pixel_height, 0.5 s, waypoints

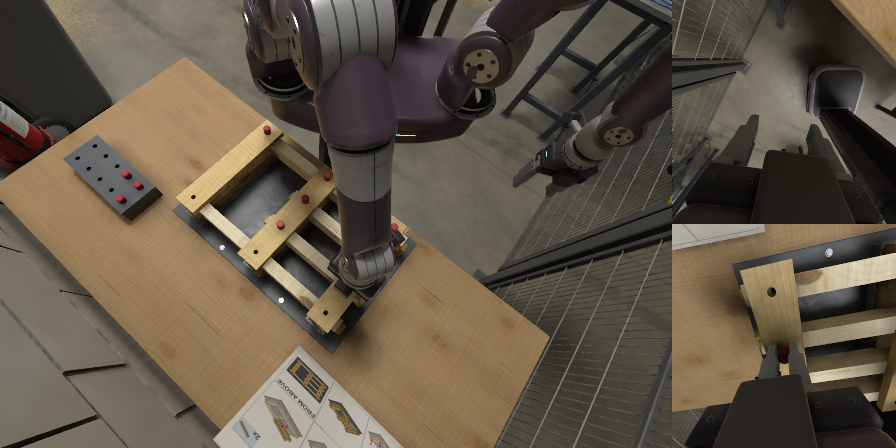R 76 646 114, 0 100 1, -77 0 64, 16. L 512 613 342, 0 100 0, -96 0 26, 69. Base. Camera 768, 7 93 35, 100 -7 0

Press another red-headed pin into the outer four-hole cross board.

R349282114500500500484 L533184155500500500500 B500500500
